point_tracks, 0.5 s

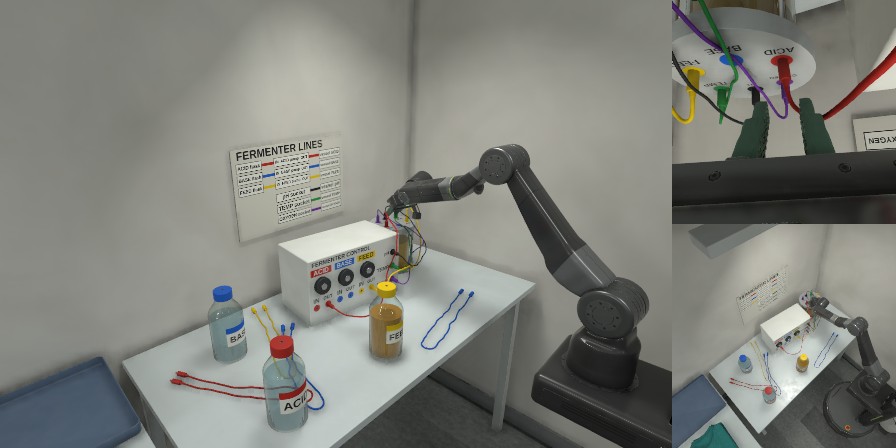R 225 -47 1615, -32 42 85, -89 18 -42, 27. Base. Camera 1537, -3 -94 -33
0: (405.4, 197.0, 1.512)
1: (396.3, 210.2, 1.624)
2: (386.5, 212.2, 1.605)
base: (0.000, 0.000, 0.000)

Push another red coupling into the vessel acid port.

0: (407.9, 190.4, 1.488)
1: (398.4, 204.3, 1.600)
2: (388.5, 206.3, 1.580)
